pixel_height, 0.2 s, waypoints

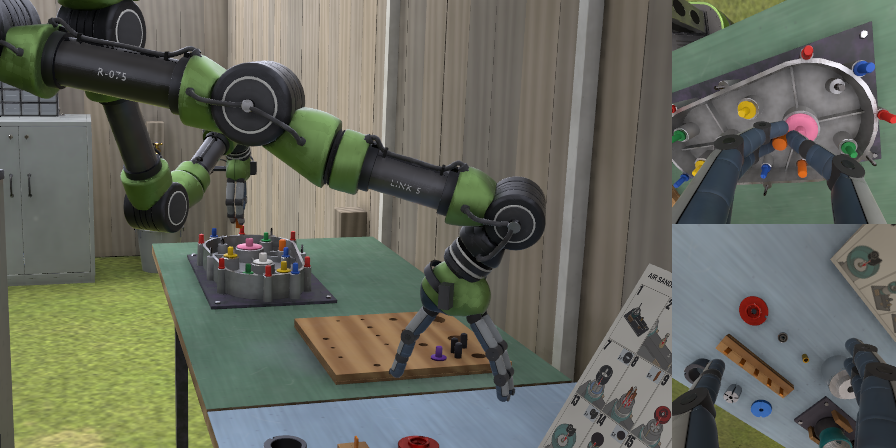R 160 433 1145, 0 100 -1, 90 0 -44, 126, tips 0 -75 146, 12 74 147, -12 74 147. L -220 434 2159, 0 99 -10, 12 10 99, 3, tips 0 10 145, 12 -4 145, -12 -15 147. Base. Camera 567, 1 20 98, 100 -3 0

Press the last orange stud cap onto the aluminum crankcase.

R450376134 L228214129501493500497t500495498i500500500m500509497 B500500500
